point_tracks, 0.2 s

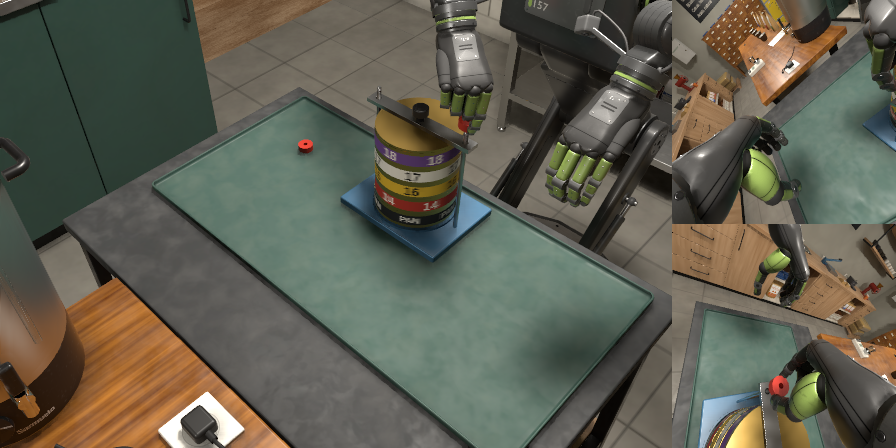R 206 -161 1064, 3 71 71, 17 69 -70, 14, tips 14 26 124, 15 64 126, 6 45 63, -10 43 56, -22 42 51. L 331 -62 953, 3 71 70, 77 -46 44, 53, tips 15 -13 124, 21 -81 125, 4 -80 125, -13 -80 122, -27 -83 110. Camera 899, -3 -71 -70
0: (476.2, 50.7, 0.980)
1: (464.4, 112.9, 1.076)
2: (471.0, 125.6, 1.052)
3: (0.014, 0.026, 0.124)
4: (0.015, 0.064, 0.126)
5: (0.006, 0.045, 0.063)
6: (-0.010, 0.043, 0.056)
7: (-0.022, 0.042, 0.051)
10: (592.7, 106.3, 0.869)
11: (588.9, 167.0, 0.969)
12: (556.4, 189.7, 0.937)
13: (0.015, -0.013, 0.124)
14: (0.021, -0.081, 0.125)
15: (0.004, -0.080, 0.125)
16: (-0.013, -0.080, 0.122)
17: (-0.027, -0.083, 0.110)

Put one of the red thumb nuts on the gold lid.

0: (475.2, 51.7, 0.981)
1: (464.7, 116.1, 1.073)
2: (468.7, 123.8, 1.059)
3: (0.015, 0.040, 0.120)
4: (0.017, 0.049, 0.121)
5: (0.006, 0.044, 0.063)
10: (592.6, 106.2, 0.869)
11: (588.8, 166.9, 0.969)
12: (556.4, 189.6, 0.937)
13: (0.015, -0.012, 0.124)
